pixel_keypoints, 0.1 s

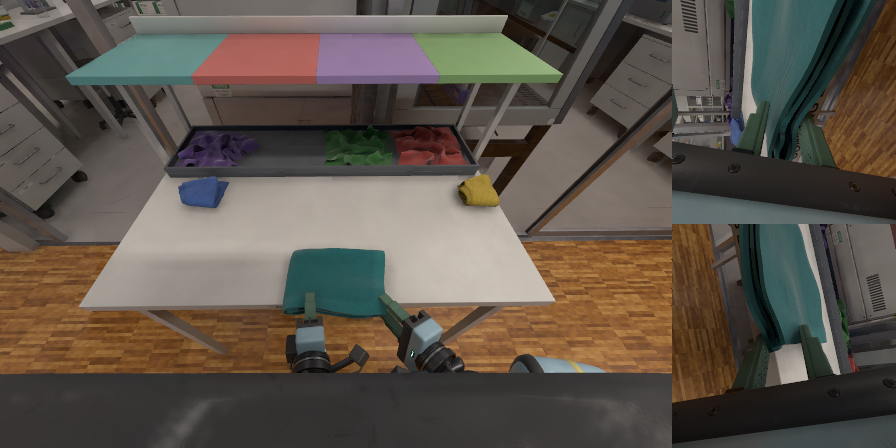R 104 178 519, -50 -45 74, 0 -85 -52, 33. L -55 175 520, -11 -52 85, 0 85 52, 32. Base. Head 0 52. Camera 1337, 0 -62 -78

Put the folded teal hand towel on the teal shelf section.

R590692498546632493548612502 L475703498474630495473609503 E500500
